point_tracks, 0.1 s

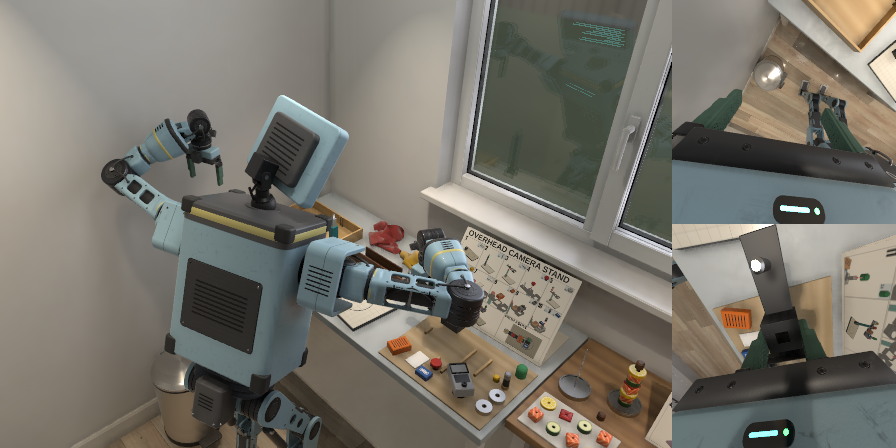R 291 223 1848, 1 84 55, 76 -36 54, 40. L -454 -162 2000, -1 83 56, 88 27 -39, 110. Base. Camera 1370, 0 -83 -55
0: (427.7, 262.1, 1.783)
1: (418.4, 295.7, 1.832)
2: (430.9, 287.9, 1.865)
10: (201.1, 145.6, 1.933)
11: (220.2, 181.1, 1.975)
12: (190.8, 172.3, 2.025)
base: (0.000, 0.000, 0.000)

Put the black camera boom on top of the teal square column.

0: (418.3, 248.7, 1.787)
1: (410.2, 281.9, 1.839)
2: (420.9, 275.7, 1.865)
10: (201.0, 145.6, 1.933)
11: (220.2, 181.1, 1.975)
12: (190.8, 172.3, 2.025)
